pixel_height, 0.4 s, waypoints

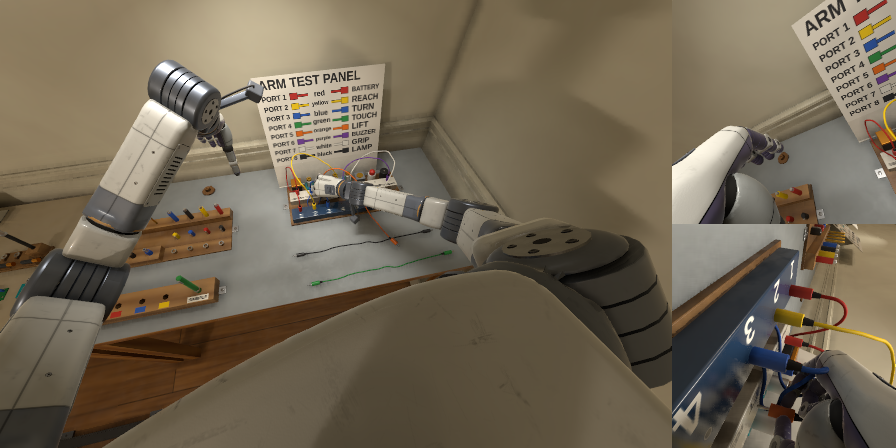R -49 681 623, -13 51 85, -99 -2 -14, 1, tips 16 34 106, 18 57 108, 7 44 67, -10 42 59, -22 40 53. L -255 386 446, 0 100 0, 46 0 -89, 96, tips 15 12 123, 21 -106 124, 4 -106 125, -13 -107 122, -28 -104 102. Base. Camera 742, 0 84 54, 100 0 0

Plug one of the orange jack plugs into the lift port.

R323184056500500500499t501507498i502493497m500501497r500501498l500501498 L229154356500500500500 B500500500
